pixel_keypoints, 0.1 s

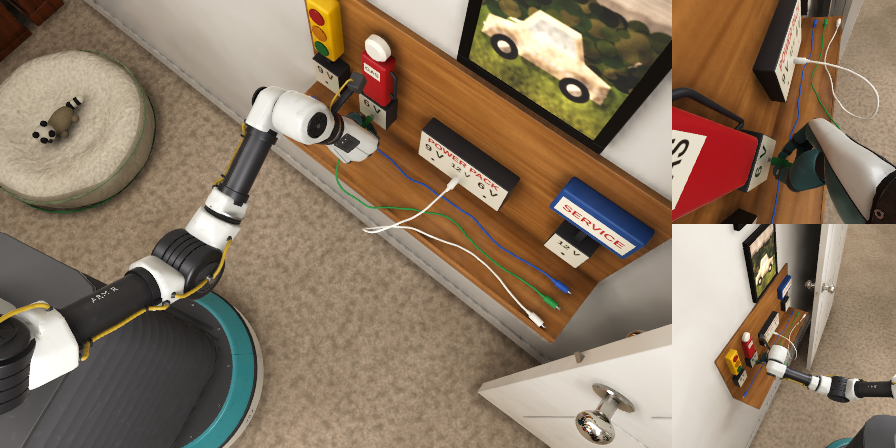R 57 -197 1120, 16 -46 87, 68 70 24, 1, tips 15 36 124, 16 59 126, 7 45 65, -10 42 58, -21 41 53. Base. Camera 1105, -7 -32 -95

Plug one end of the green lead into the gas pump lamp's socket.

R520379500525343500531352499t503513496i502487495m500500498r500500499l500501498 B500500500
